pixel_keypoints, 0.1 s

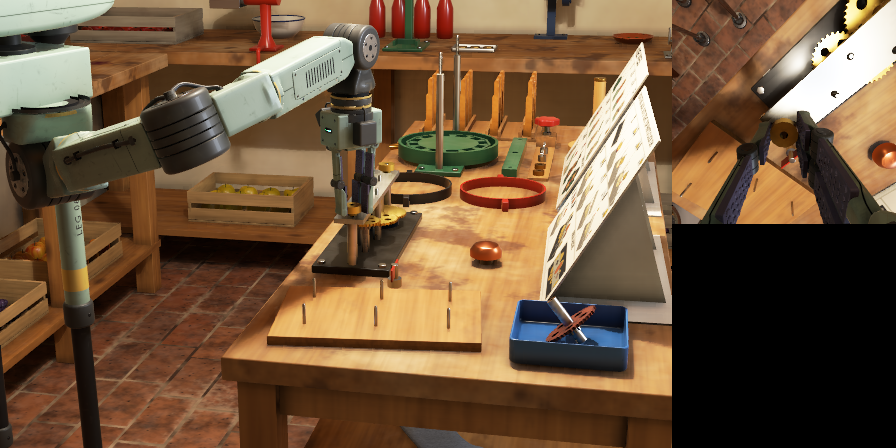R 25 -35 1773, 1 96 29, 83 -17 53, 27. Base. Camera 603, -1 -96 -29

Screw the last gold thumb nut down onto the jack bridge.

R514356500509467506521466493 B500500500
